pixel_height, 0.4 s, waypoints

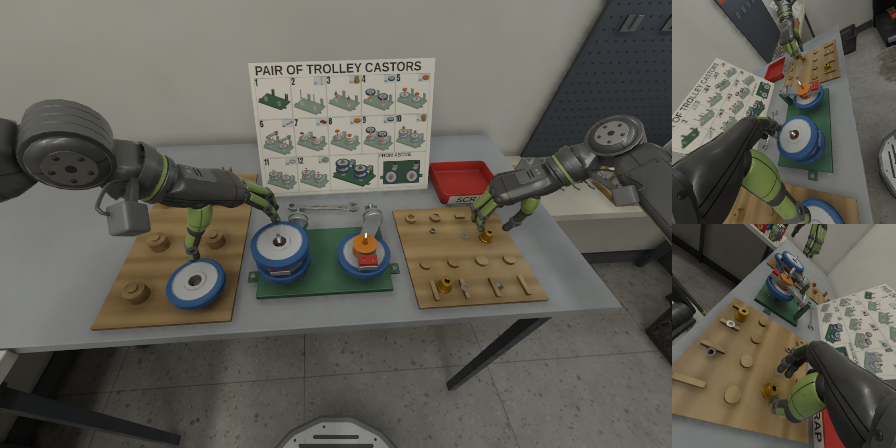R 327 440 392, -3 100 0, -99 -3 11, 37, tips 15 21 125, 24 73 125, 6 73 125, -10 40 66, -21 39 59. L -156 345 285, 0 100 1, -81 1 -59, 96, tips 15 19 119, 21 -113 120, 4 -114 121, -13 -114 117, -29 -111 97. Base. Head 0 48. Camera 489, 0 75 67, 100 0 0

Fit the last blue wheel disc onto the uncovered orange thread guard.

R493223049500500500499r500500500l499500500 L190265091500495500500t500500500i500500500m500500500r500500500l500500500 B500500500 E501499
